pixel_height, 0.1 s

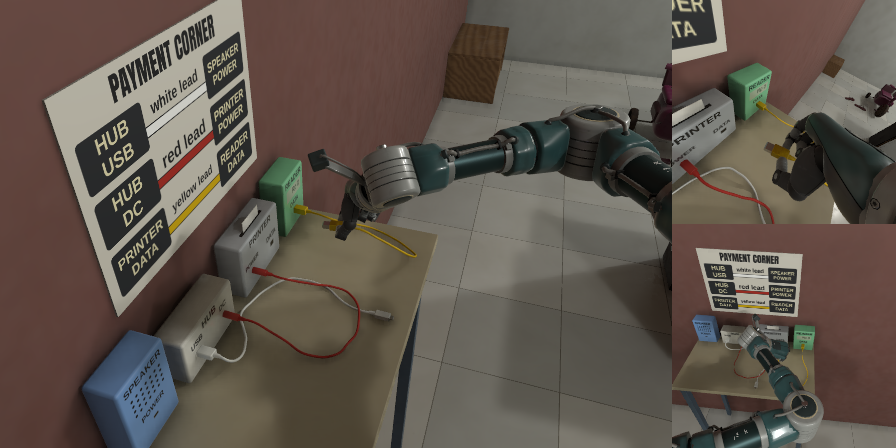R 7 601 769, -34 94 3, 11 1 99, 4, tips 18 32 107, 18 59 109, 6 45 62, -10 42 56, -22 41 51. Base. Camera 702, 0 61 79, 100 0 0

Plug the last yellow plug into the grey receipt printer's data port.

R321243062501517500496t502521487i505479485m500499501r500499500l501499501
